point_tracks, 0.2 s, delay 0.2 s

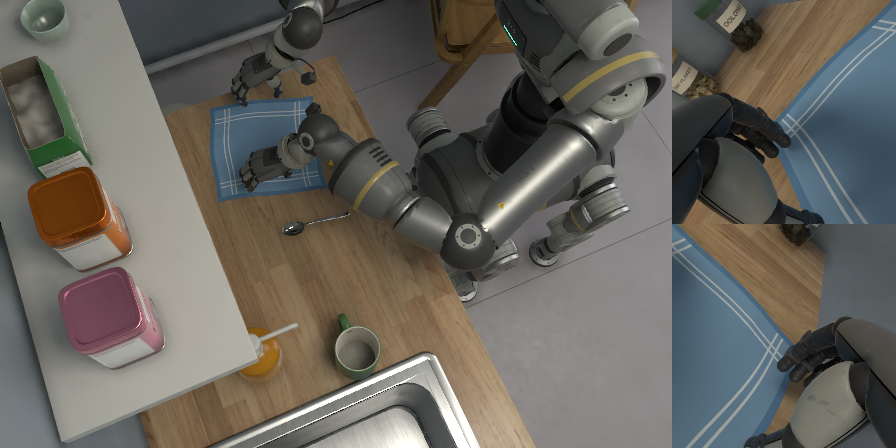R -154 -259 1424, -2 37 93, -97 22 -10, 54, tips 13 6 105, 18 73 106, 3 73 105, -10 74 102, -23 76 91. L -130 -97 1359, -2 37 93, 100 -3 3, 55, tips 13 -6 105, 18 -73 106, 3 -73 105, -10 -73 102, -23 -75 92. Camera 1275, 0 -37 -93
0: (254.0, 61.9, 1.312)
1: (277.3, 92.7, 1.427)
2: (241.5, 100.0, 1.420)
3: (0.013, 0.006, 0.105)
4: (0.018, 0.073, 0.106)
5: (0.003, 0.073, 0.105)
6: (-0.010, 0.074, 0.102)
7: (-0.023, 0.076, 0.091)
10: (263.7, 144.4, 1.247)
11: (287.5, 173.0, 1.360)
12: (249.1, 174.0, 1.358)
13: (0.013, -0.006, 0.105)
14: (0.018, -0.073, 0.106)
15: (0.003, -0.073, 0.105)
16: (-0.010, -0.073, 0.102)
17: (-0.023, -0.075, 0.092)

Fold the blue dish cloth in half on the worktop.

0: (254.7, 66.2, 1.326)
1: (277.7, 96.3, 1.441)
2: (242.2, 103.5, 1.433)
4: (0.018, 0.073, 0.105)
6: (-0.010, 0.073, 0.102)
7: (-0.023, 0.076, 0.092)
10: (264.4, 148.1, 1.261)
11: (288.0, 176.1, 1.373)
12: (249.8, 177.2, 1.371)
13: (0.013, -0.005, 0.105)
